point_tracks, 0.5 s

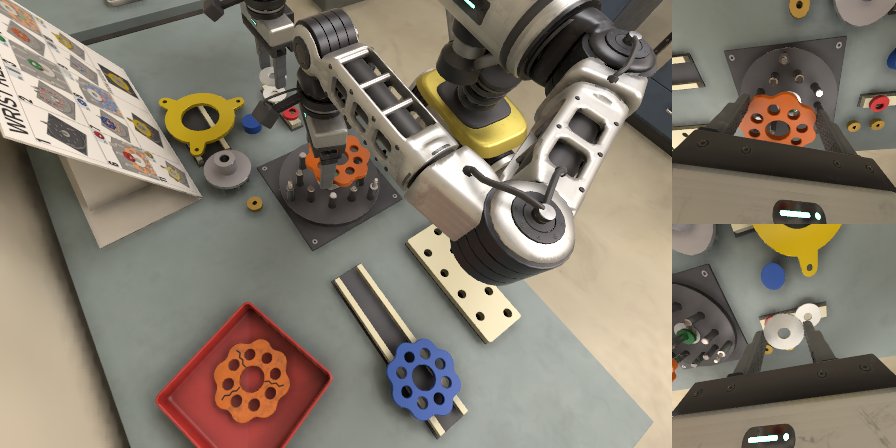R -127 -303 648, -8 45 89, -56 -76 33, 53. L -29 -114 562, -8 45 89, -26 -87 42, 91. Base. Camera 566, 8 -45 -89
0: (265.1, 8.7, 0.541)
1: (280.6, 82.3, 0.636)
2: (262.8, 60.3, 0.660)
10: (321.1, 102.9, 0.456)
11: (310.9, 132.8, 0.586)
12: (326.1, 183.5, 0.539)
base: (0.000, 0.000, 0.000)

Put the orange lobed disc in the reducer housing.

0: (265.1, 8.6, 0.541)
1: (279.3, 80.7, 0.637)
2: (264.0, 61.7, 0.658)
10: (317.2, 112.2, 0.496)
11: (309.6, 140.1, 0.624)
12: (321.2, 183.6, 0.581)
